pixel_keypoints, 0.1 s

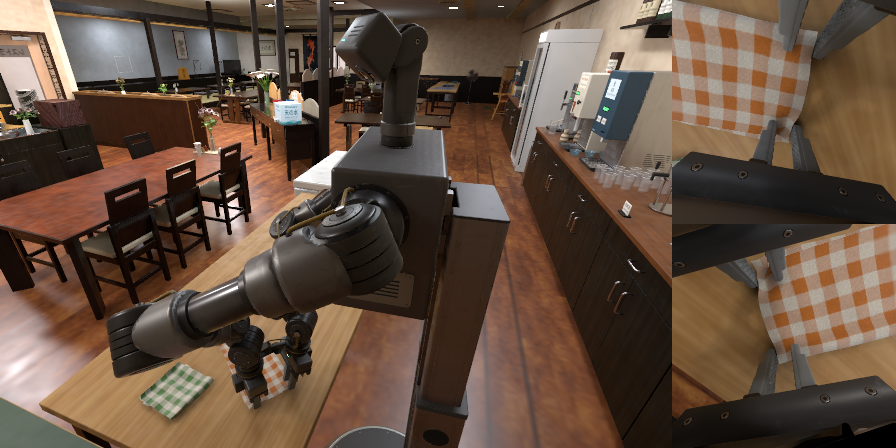R -133 445 950, -21 90 38, -53 -43 73, 21. L -219 471 901, -3 87 49, 53 43 -73, 21. Base. Camera 841, 0 -89 -45

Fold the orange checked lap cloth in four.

R459684501455738506450725499 L414716504420766508416751501 B500500500
